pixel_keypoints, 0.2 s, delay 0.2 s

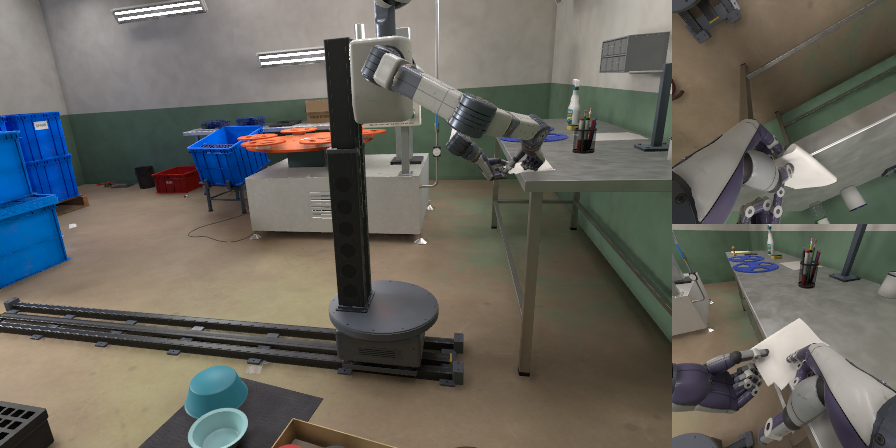R 636 -192 1545, -28 67 69, 84 -18 52, 72, tips 15 -12 123, 16 106 124, 6 44 74, -10 40 67, -21 39 60. L 649 -206 1620, 99 -5 -9, -7 -96 -27, 0, tips 16 -40 123, 17 -54 124, 7 -44 69, -10 -41 60, -21 -40 54. Base. Camera 1146, -7 -95 -30

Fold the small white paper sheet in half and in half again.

R701378494674421496688416492t499501500i499498501m500501501r500500499l500500500 L640419500t500495499i501505498m500500495r500499497l500499497 B500500500
